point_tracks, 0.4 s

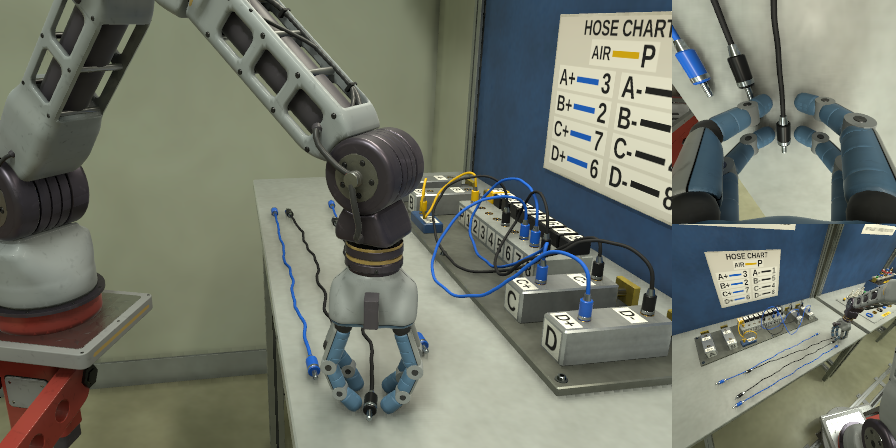R 40 184 673, 1 95 32, 99 3 -10, 20, tips 18 -18 147, 18 18 146, -18 18 146, -18 -18 146. Base. Camera 402, 0 -95 -32
0: (372.6, 290.3, 0.634)
1: (353.3, 387.1, 0.675)
2: (388.9, 389.2, 0.671)
3: (0.018, -0.018, 0.147)
4: (0.018, 0.018, 0.146)
5: (-0.018, 0.018, 0.146)
6: (-0.018, -0.018, 0.146)
base: (0.000, 0.000, 0.000)

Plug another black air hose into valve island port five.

0: (372.7, 291.2, 0.634)
1: (359.5, 388.2, 0.675)
2: (382.6, 389.5, 0.672)
3: (0.018, -0.010, 0.147)
4: (0.018, 0.010, 0.147)
5: (-0.018, 0.011, 0.146)
6: (-0.018, -0.012, 0.146)
